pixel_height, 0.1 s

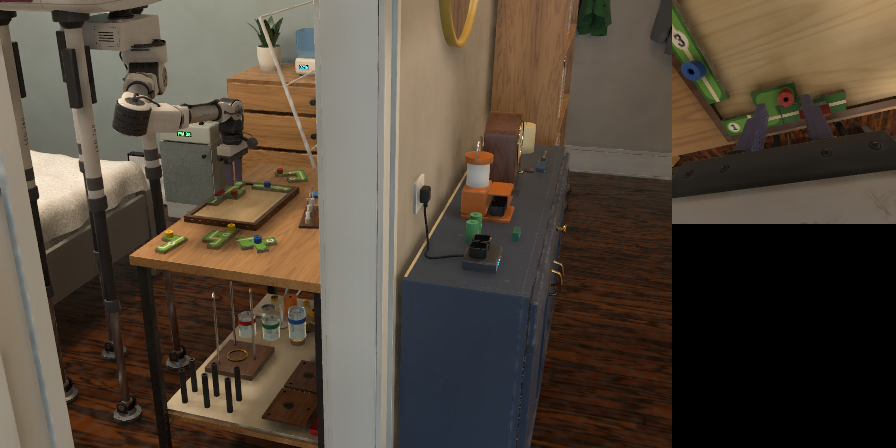R -328 768 2231, 0 100 0, -37 0 -93, 42. Base. Camera 820, -1 38 92, 100 1 0

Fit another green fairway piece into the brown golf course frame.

R241175063500517500500 B500500500
